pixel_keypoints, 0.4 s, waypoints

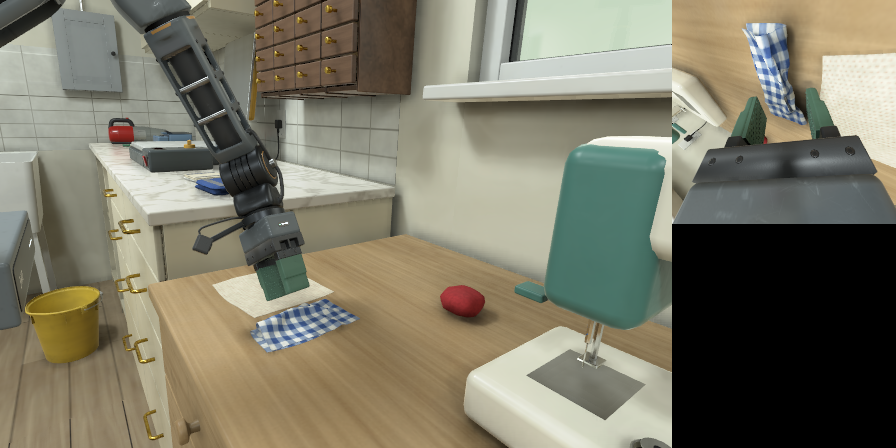R -76 96 595, 32 94 -13, -58 31 75, 51. Camera 1080, 2 -96 -26

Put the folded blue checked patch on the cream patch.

R434418312459562375421539410
